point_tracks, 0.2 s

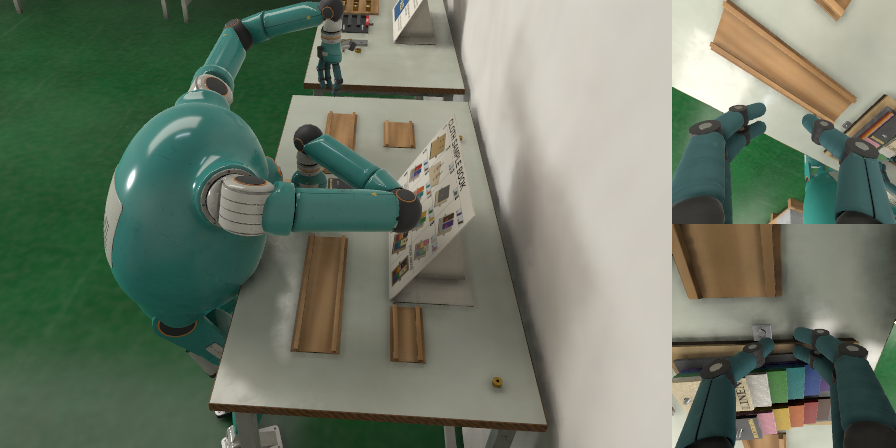R -69 -22 1481, -2 76 65, -100 -4 2, 21, tips 0 -20 146, 12 19 147, -12 18 147. L -16 -417 1705, -1 77 64, 44 57 -69, 40, tips 0 29 145, 12 -28 146, -12 -28 146. Base. Camera 1813, 1 -77 -64
0: (308.3, 177.7, 1.404)
1: (316.6, 215.0, 1.481)
2: (301.2, 214.4, 1.482)
3: (0.000, -0.020, 0.146)
4: (0.012, 0.019, 0.147)
5: (-0.012, 0.018, 0.147)
10: (330.0, 48.0, 1.629)
11: (334.1, 90.2, 1.685)
12: (325.5, 82.2, 1.726)
13: (0.000, 0.029, 0.145)
14: (0.012, -0.028, 0.146)
15: (-0.012, -0.028, 0.146)
base: (0.000, 0.000, 0.000)

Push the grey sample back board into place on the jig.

0: (307.7, 177.7, 1.406)
1: (316.6, 214.9, 1.483)
2: (301.0, 214.4, 1.484)
5: (-0.012, 0.020, 0.147)
10: (330.1, 47.9, 1.629)
11: (334.1, 90.2, 1.685)
12: (325.5, 82.2, 1.726)
13: (0.000, 0.029, 0.146)
14: (0.012, -0.027, 0.146)
